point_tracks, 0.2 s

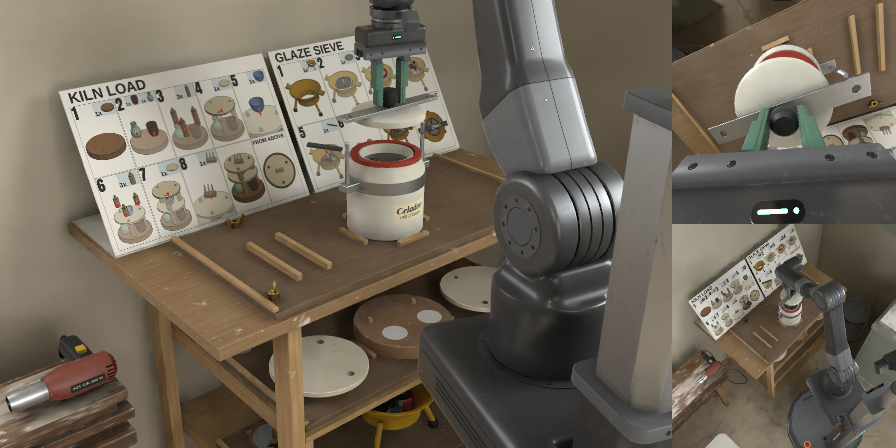R 91 -217 1395, 1 90 43, -92 17 -35, 31. Base. Camera 1473, -1 -90 -43
0: (389.6, 25.0, 1.344)
1: (401.7, 94.1, 1.404)
2: (374.7, 97.7, 1.386)
base: (0.000, 0.000, 0.000)

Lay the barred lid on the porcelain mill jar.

0: (387.6, 25.9, 1.341)
1: (391.9, 96.2, 1.395)
2: (381.3, 97.7, 1.388)
